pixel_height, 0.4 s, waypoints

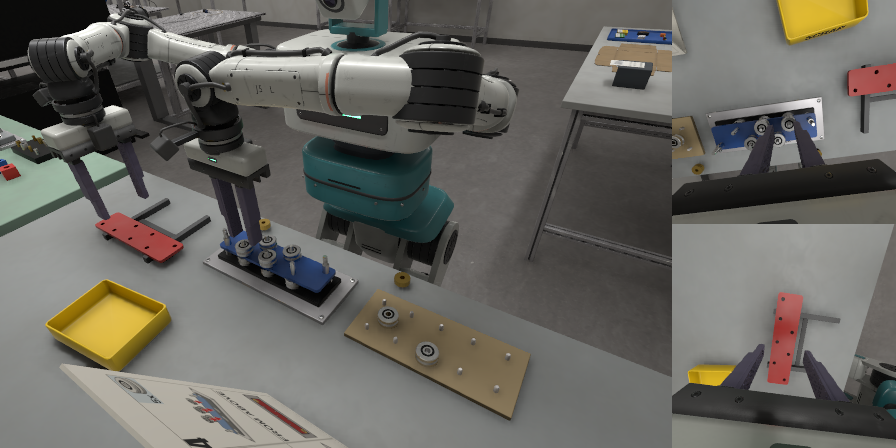R -429 392 626, 0 100 0, 55 0 83, 72. L -177 404 530, 1 100 1, -83 0 55, 36. Base. Camera 492, -3 60 80, 100 5 0

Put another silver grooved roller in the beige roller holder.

R122201100 L239229088500500501500 B500500500
